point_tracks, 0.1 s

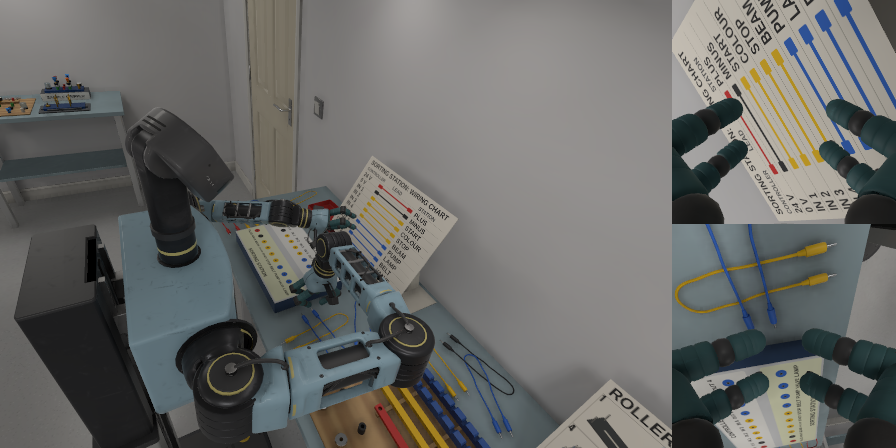R -67 212 958, -28 73 63, -88 6 -46, 22, tips 19 -19 109, 19 19 109, -19 19 109, -19 -19 109. L 46 10 1088, 94 18 29, -34 42 84, 57, tips 19 37 119, 19 -36 119, -19 -37 119, -19 36 119. Base. Camera 862, 9 -81 -58
0: (321.9, 272.4, 0.883)
1: (317.7, 299.1, 0.968)
2: (303.6, 301.6, 0.949)
3: (0.019, -0.019, 0.109)
4: (0.019, 0.019, 0.109)
5: (-0.019, 0.019, 0.109)
6: (-0.019, -0.019, 0.109)
10: (312.7, 219.1, 1.053)
11: (345.3, 231.0, 1.120)
12: (354.5, 220.9, 1.055)
13: (0.019, 0.037, 0.119)
14: (0.019, -0.036, 0.119)
15: (-0.019, -0.037, 0.119)
16: (-0.019, 0.036, 0.119)
base: (0.000, 0.000, 0.000)

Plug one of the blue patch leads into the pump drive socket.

0: (318.2, 275.0, 0.898)
1: (318.1, 302.3, 0.981)
2: (304.4, 306.5, 0.961)
10: (316.1, 218.3, 1.050)
11: (342.0, 239.9, 1.120)
12: (356.0, 225.6, 1.075)
15: (-0.019, -0.037, 0.118)
